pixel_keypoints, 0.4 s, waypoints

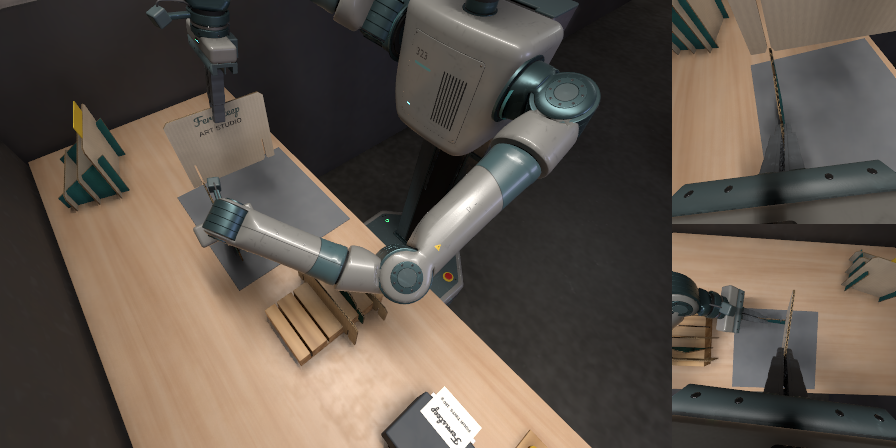R -255 -235 709, -18 65 74, -54 -69 48, 3. L -283 13 853, -32 7 95, 84 -44 32, 3. Base. Camera 773, 1 -57 -82

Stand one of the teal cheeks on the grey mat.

R379263523386348523383342519 L391501504394505502388509505 B500500500
